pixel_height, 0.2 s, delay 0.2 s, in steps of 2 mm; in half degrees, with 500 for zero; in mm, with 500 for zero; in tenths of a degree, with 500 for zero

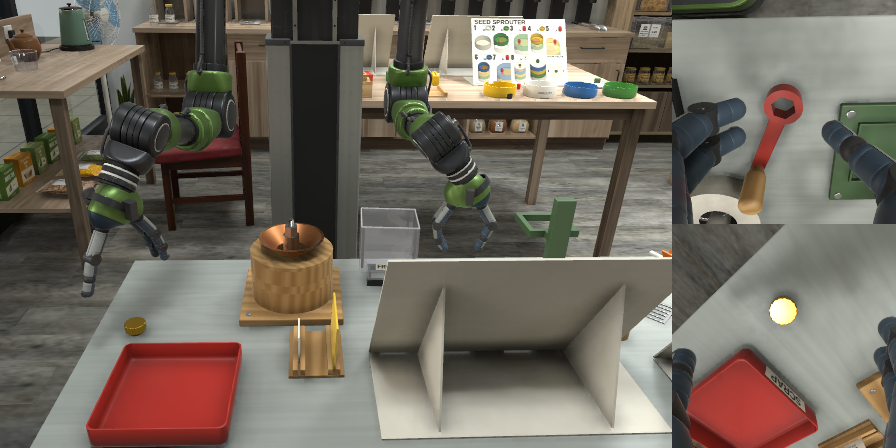R -348 487 842, 0 100 0, 53 0 85, 126, tips 0 -75 146, 12 74 147, -12 74 147. L 268 540 1057, 0 100 0, 100 0 -7, 55, tips 0 37 145, 12 -35 146, -12 -36 146. Base. Camera 1356, 1 43 90, 100 -1 0

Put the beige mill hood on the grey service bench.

R125267435t500500500i500500500m500499500 L461236415500500500501t500500500i500500500m500500500 B500500500
